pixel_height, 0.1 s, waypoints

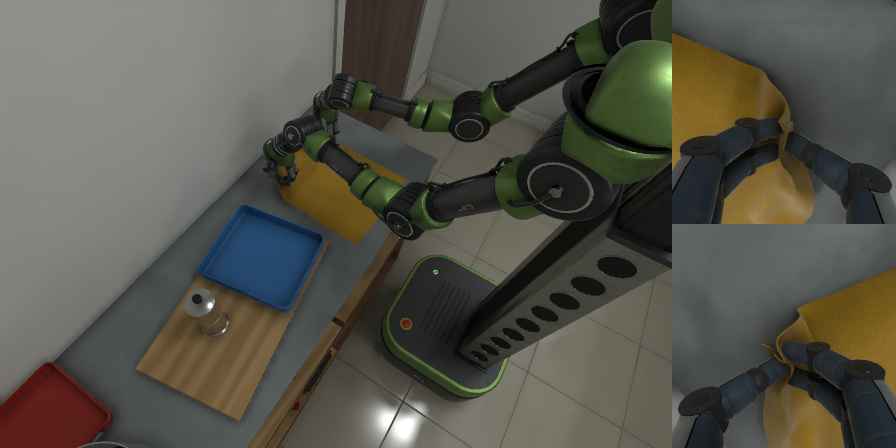R 0 932 914, -2 100 1, 62 2 -78, 0, tips 0 -5 142, 12 7 144, -12 7 145. L -128 934 725, -2 100 1, -96 -2 26, 0, tips 0 7 143, 12 -8 144, -12 -9 145. Base. Camera 978, 3 85 52, 100 -4 0

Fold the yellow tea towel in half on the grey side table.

R333131076504500506501t500518490i500485493m500484492 L288177076504500507500t500481489i500515493m500517492 B500500500
